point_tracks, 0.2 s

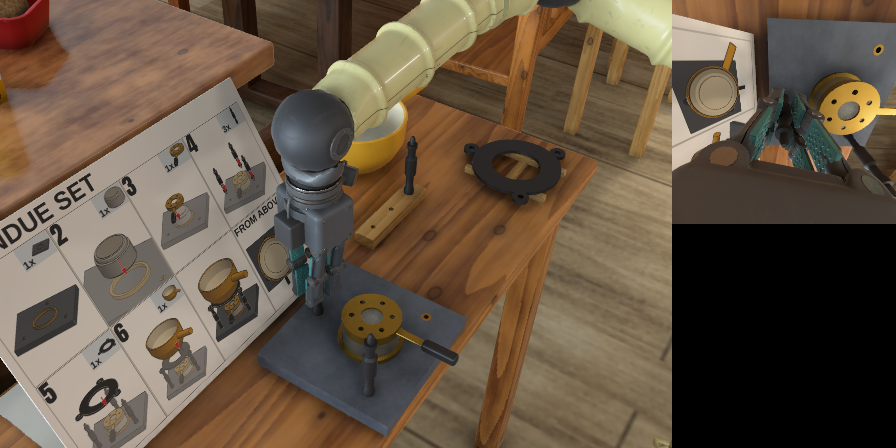R -24 73 960, 0 75 66, 66 50 -56, 14. Camera 770, 0 -75 -66
0: (313.8, 208.5, 0.881)
1: (307.4, 273.6, 0.970)
2: (324.5, 288.0, 0.951)

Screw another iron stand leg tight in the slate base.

0: (313.8, 209.0, 0.880)
1: (313.9, 275.8, 0.967)
2: (317.7, 286.8, 0.952)
